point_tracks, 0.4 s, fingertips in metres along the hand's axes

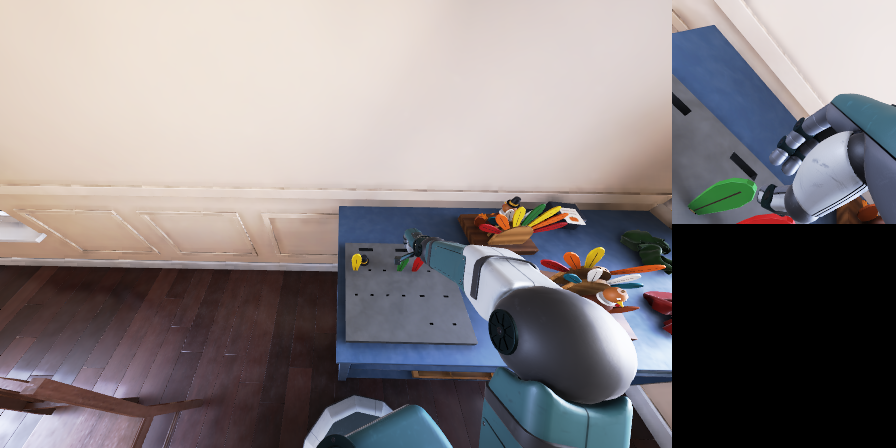R 262 93 805, 12 56 82, 1 -83 56, 21, tips 15 29 124, 21 65 125, 4 66 125. Base. Head 70 50. Camera 855, 0 -64 -77
0: (413.3, 231.2, 0.707)
1: (408.8, 254.1, 0.794)
2: (406.8, 243.8, 0.817)
3 thumb: (0.015, 0.029, 0.124)
4 index: (0.021, 0.065, 0.125)
5 middle: (0.004, 0.066, 0.125)
base: (0.000, 0.000, 0.000)
head: (1.221, 0.874)

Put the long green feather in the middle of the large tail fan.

0: (409.3, 237.0, 0.726)
1: (405.8, 258.5, 0.813)
2: (403.7, 248.4, 0.836)
5 middle: (0.004, 0.065, 0.125)
